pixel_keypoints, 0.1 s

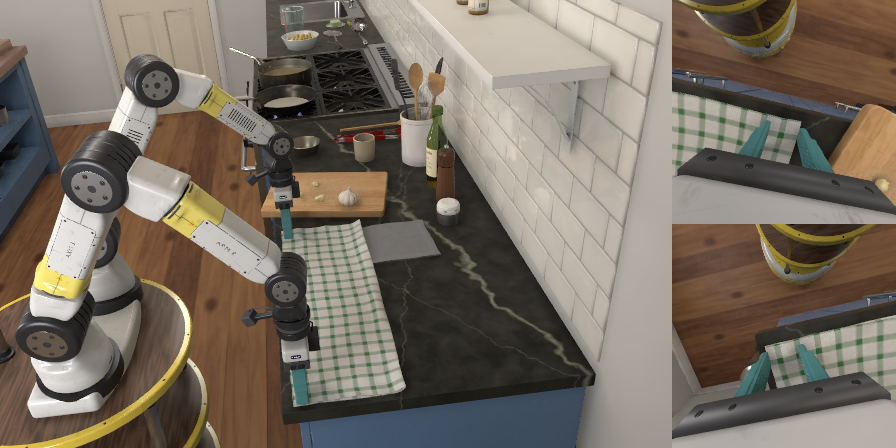R -68 319 1263, 7 85 52, -11 -51 86, 47. L -133 13 1780, 7 86 51, -10 -50 86, 48. Camera 939, -7 -85 -51

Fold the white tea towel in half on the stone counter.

R462648487 L448432489453481490454498490
